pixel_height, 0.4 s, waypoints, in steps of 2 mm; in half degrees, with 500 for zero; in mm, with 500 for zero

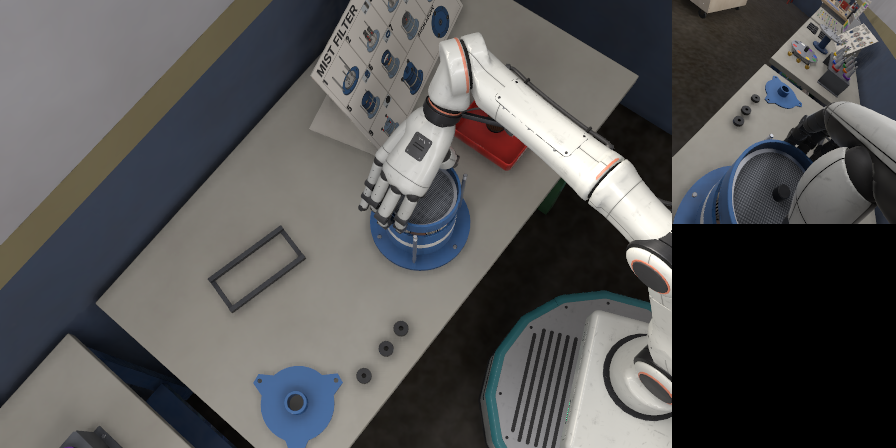R 42 1257 469, 1 100 -1, -65 0 -76, 136, tips 26 -22 173, 30 137 177, 5 138 176, -19 130 172, -40 156 140. Camera 2308, -9 95 31, 100 9 0

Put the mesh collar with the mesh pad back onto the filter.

R419198516500500500487t497518505i499491501m500491500r501491500l500502499
